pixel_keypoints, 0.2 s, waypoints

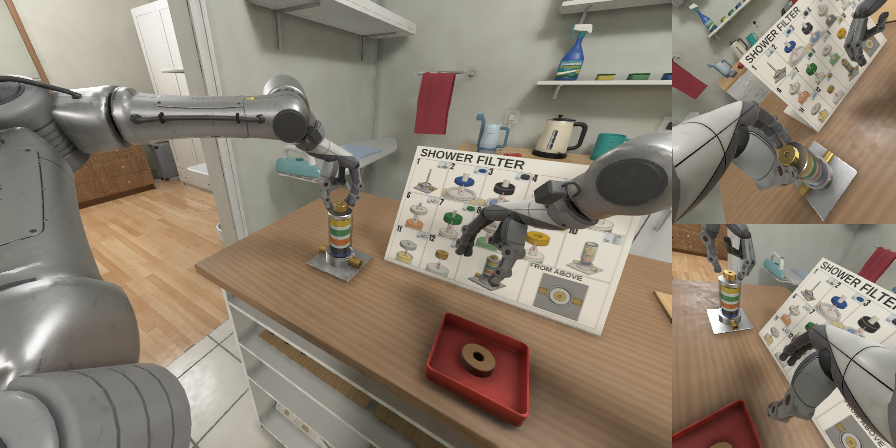R 252 68 461, -26 86 44, -8 -47 88, 68, tips 12 9 134, 26 92 136, 7 93 136, -11 43 71. L 9 -51 590, -1 89 46, -83 25 -50, 38, tips 14 -24 134, 26 -78 135, 7 -78 135, -11 -44 71. Head 35 28. Camera 1281, 0 -88 -47

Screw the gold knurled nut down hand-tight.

R678465500656581495627534505t500500500i500500500m500499500r500500499 L504385498497472485509458513t500501500i500500500m500500500r500500499 E499500
